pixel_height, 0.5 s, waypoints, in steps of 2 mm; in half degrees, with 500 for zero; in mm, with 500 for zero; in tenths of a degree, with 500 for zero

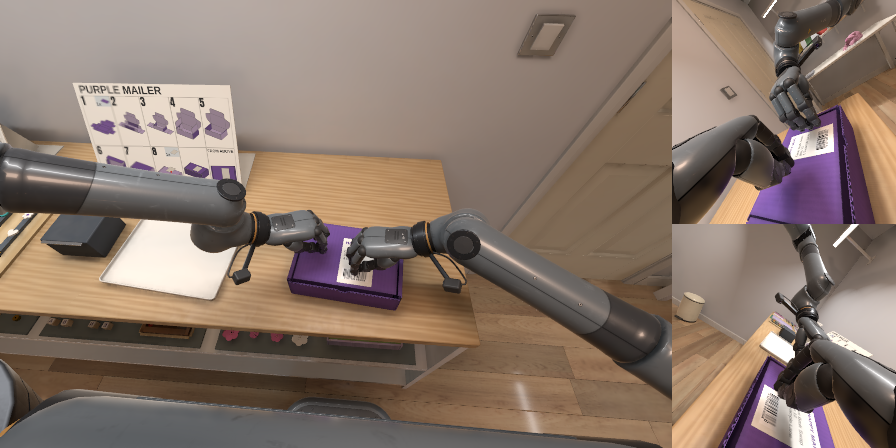R 49 536 278, -38 93 -1, -91 -37 18, 0, tips 16 49 121, 24 53 124, 6 51 124, -13 51 121. L -40 537 328, 35 93 13, -87 38 -32, 0, tips 16 -47 121, 24 -53 125, 6 -51 124, -13 -52 121. Base. Camera 1477, 0 81 59, 100 0 0

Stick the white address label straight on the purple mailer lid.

R385270490505512505596t501438501i505553499m500553501r496549502 L293243490502494495596t502560501i505446499m500446501r496450502 B500500500
